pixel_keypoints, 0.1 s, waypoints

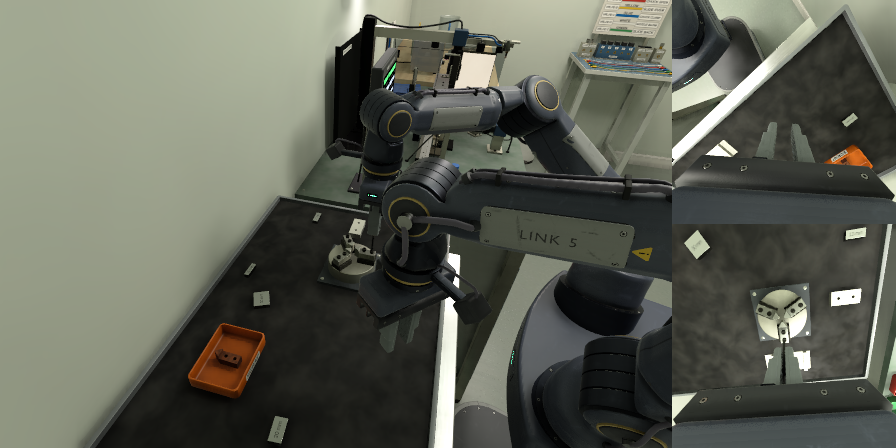R 74 6 729, -3 80 60, 31 -57 76, 4. L 82 153 511, -3 80 60, -87 27 -40, 20. Base. Camera 1530, 3 -80 -60

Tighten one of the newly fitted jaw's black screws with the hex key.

R543424504537509506537501500 L572573499 B500500500
